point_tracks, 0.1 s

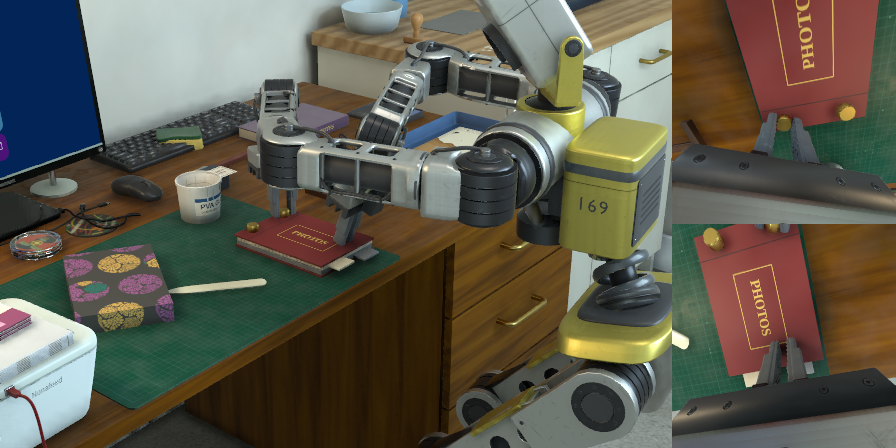R 14 19 1906, -26 77 59, 64 -32 70, 10. L -95 -28 2013, 1 91 41, -90 19 -40, 21. Base. Camera 843, -1 -91 -41
0: (362.4, 178.4, 1.836)
1: (337.8, 237.2, 1.896)
2: (348.9, 231.4, 1.917)
10: (280.1, 144.3, 1.964)
11: (271.7, 209.3, 2.005)
12: (292.6, 205.1, 2.021)
base: (0.000, 0.000, 0.000)

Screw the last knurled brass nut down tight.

0: (362.2, 180.3, 1.838)
1: (337.8, 239.0, 1.898)
2: (349.0, 233.2, 1.919)
10: (280.1, 144.3, 1.964)
11: (266.7, 208.6, 2.008)
12: (297.5, 205.7, 2.018)
